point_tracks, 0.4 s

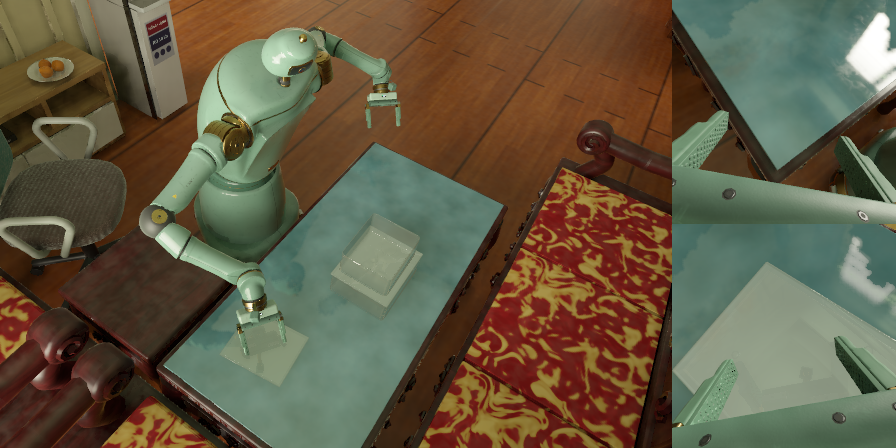R -206 349 1417, 17 94 29, -92 25 -30, 101. L 192 -401 1957, 8 99 12, -98 10 -19, 110. Camera 1354, 8 -63 -77
0: (255.4, 306.2, 1.382)
1: (284.0, 336.3, 1.435)
2: (244.0, 349.9, 1.399)
10: (380.8, 92.5, 1.943)
11: (367.3, 124.1, 1.945)
12: (398.4, 122.0, 1.969)

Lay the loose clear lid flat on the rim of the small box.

0: (230.4, 303.0, 1.388)
1: (260.2, 331.9, 1.445)
2: (220.0, 346.4, 1.407)
10: (380.8, 92.5, 1.942)
11: (367.3, 124.2, 1.944)
12: (398.4, 122.0, 1.968)
